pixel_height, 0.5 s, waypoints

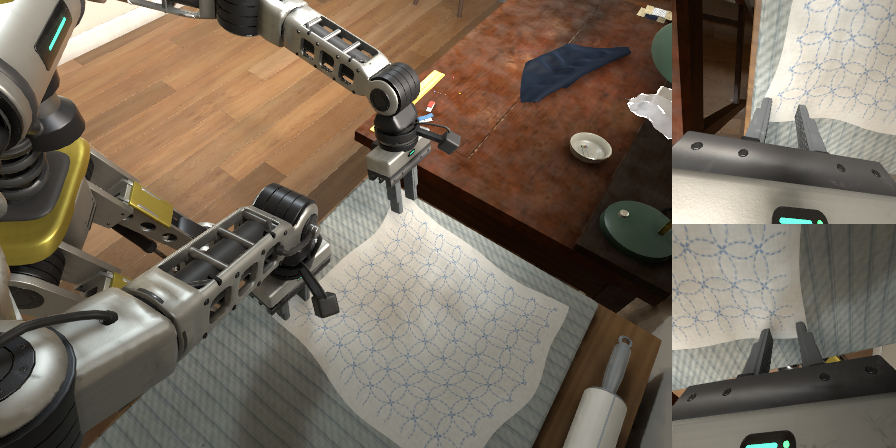R -49 586 287, -1 100 0, -67 0 -75, 31. L 135 585 488, 20 96 -19, -67 0 -74, 32. Camera 611, 2 80 59, 100 -2 0

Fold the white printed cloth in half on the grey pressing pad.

R293306007500500499490 L401205009500500500490
